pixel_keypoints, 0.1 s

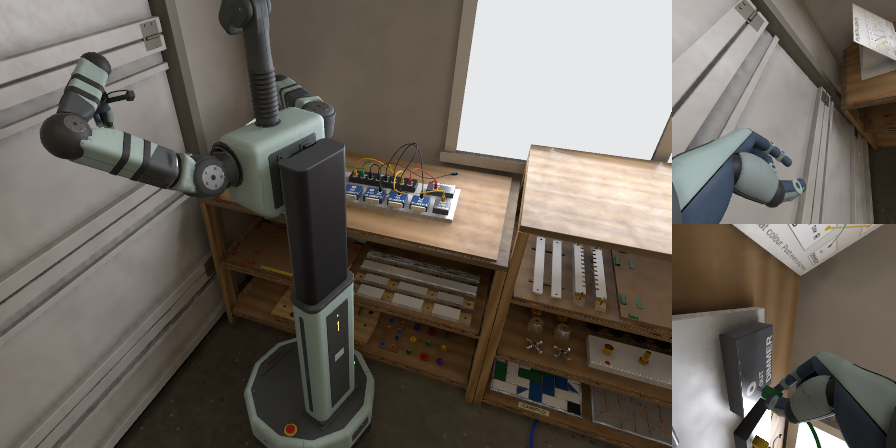R -17 -258 1905, 67 70 24, 26 -52 81, 1, tips 14 30 105, 13 50 106, 6 38 53, -8 36 46. L -628 -254 1231, 3 81 59, 49 50 -72, 11, tips 13 -23 105, 13 -56 105, 5 -36 62, -8 -34 55. Base. Camera 996, -3 -81 -58

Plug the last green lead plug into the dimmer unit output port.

R476380500494411502496410498t500511497i502488496r500500500 L262301500278366502276362497t500501499i500500500m500500500r500500499 B500500500
